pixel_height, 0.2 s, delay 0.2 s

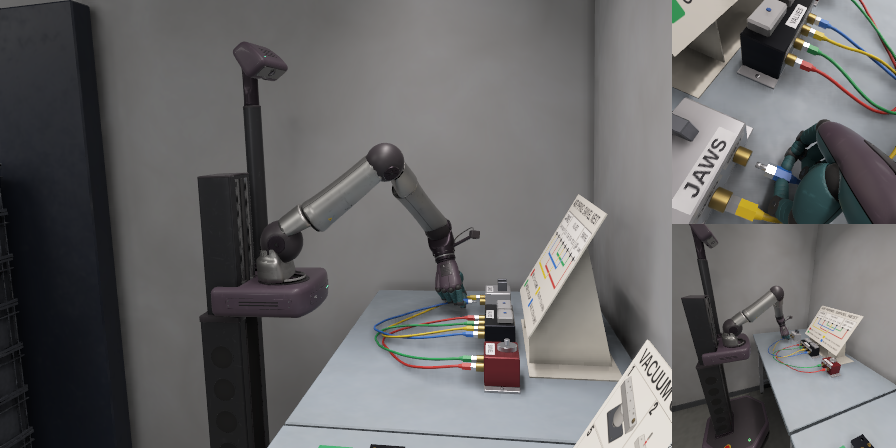R 350 485 1746, 37 91 20, -26 30 -92, 3, tips 18 33 107, 19 56 108, 7 46 62, -11 43 56, -22 42 50. Base. Camera 510, -1 13 99, 100 5 0

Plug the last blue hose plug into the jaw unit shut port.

R468304025501501501497t500508495i502490495m500500500r500500500l500500500
